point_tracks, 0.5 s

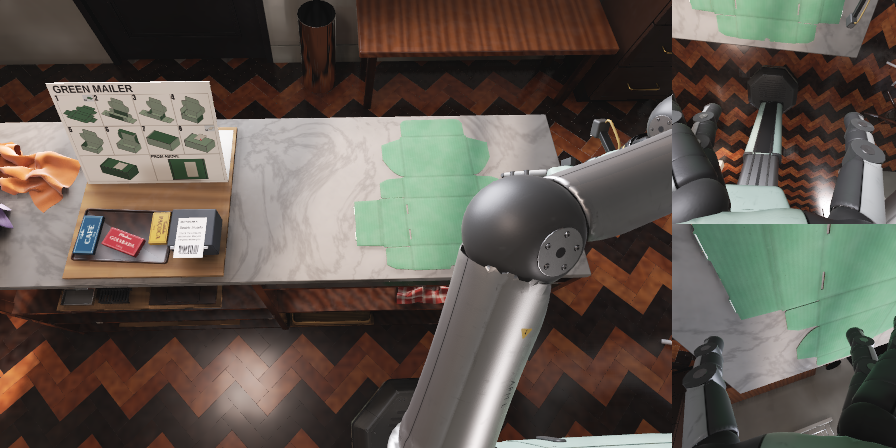R 543 -92 1108, -26 11 96, -96 -13 -24, 126, tips 0 -76 145, 23 102 129, 0 74 147, -23 102 129. L 410 -23 685, -1 40 92, 100 -4 3, 126, tips 0 76 145, 23 -102 129, 0 -74 147, -23 -102 129. Base. Camera 1940, 1 -40 -92
0: (568.3, 180.0, 0.993)
1: (554.8, 193.3, 1.126)
2: (510.0, 185.4, 1.090)
3: (0.000, -0.076, 0.145)
4: (0.023, 0.102, 0.129)
5: (0.000, 0.074, 0.147)
6: (-0.023, 0.102, 0.129)
10: (623.5, 172.7, 0.575)
11: (618.8, 207.7, 0.687)
12: (534.2, 210.7, 0.683)
13: (0.000, 0.076, 0.145)
14: (0.023, -0.102, 0.129)
15: (0.000, -0.074, 0.147)
16: (-0.023, -0.102, 0.129)
base: (0.000, 0.000, 0.000)

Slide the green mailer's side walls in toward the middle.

0: (544.8, 165.0, 0.983)
1: (539.3, 174.0, 1.114)
2: (490.4, 172.4, 1.090)
3: (0.000, -0.075, 0.145)
10: (623.4, 172.8, 0.575)
11: (618.9, 207.6, 0.687)
12: (534.2, 210.7, 0.684)
